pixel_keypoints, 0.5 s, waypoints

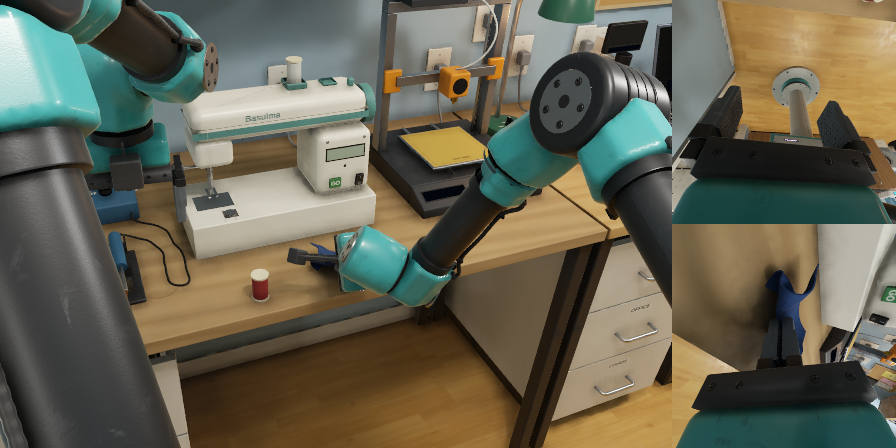R 17 69 1111, -19 9 98, -11 -99 7, 3. L -242 -15 754, -3 83 56, 96 -14 26, 94. Camera 699, 3 -83 -56

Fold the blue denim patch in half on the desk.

R530545484514557486513542486
